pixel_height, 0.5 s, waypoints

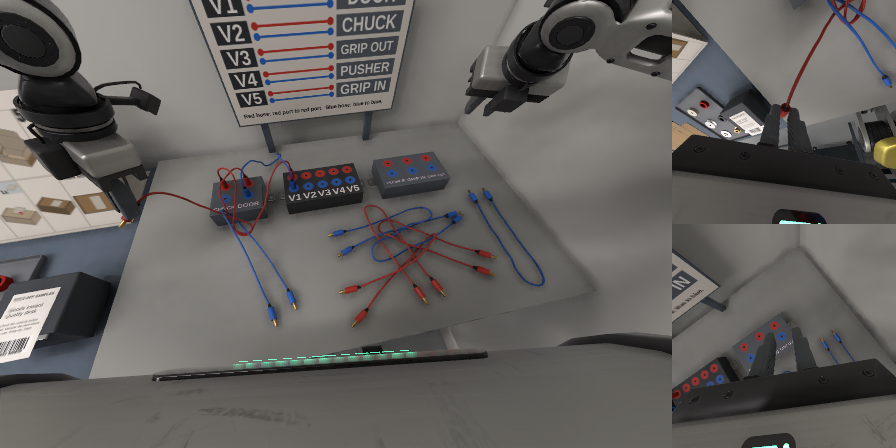R 274 239 417, 12 82 56, 98 0 -20, 24. L -317 271 205, -23 95 -20, 82 9 -56, 12. Base. Head -3 57. Camera 466, 0 84 54, 100 0 0

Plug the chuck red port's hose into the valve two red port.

R479106227 L192154237541460479488 B500500500 E500499
